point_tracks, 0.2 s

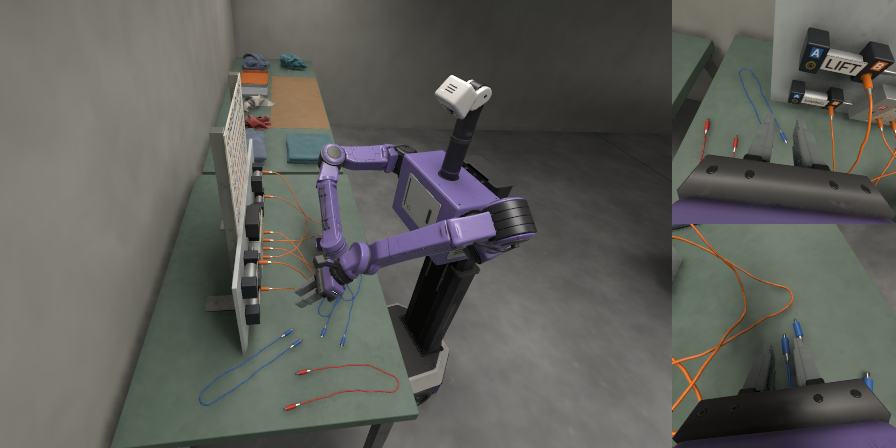R -40 76 1345, -16 4 99, 99 -3 16, 28. L -94 197 931, -79 53 31, -13 -64 76, 28. Base. Camera 954, 8 -77 -64
0: (329.3, 243.2, 1.227)
1: (318.7, 242.8, 1.341)
2: (331.0, 242.4, 1.349)
10: (335.1, 274.5, 0.894)
11: (299.4, 289.1, 0.949)
12: (300.5, 303.4, 0.912)
base: (0.000, 0.000, 0.000)

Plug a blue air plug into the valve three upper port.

0: (328.1, 244.8, 1.246)
1: (317.9, 244.2, 1.361)
2: (330.0, 243.8, 1.369)
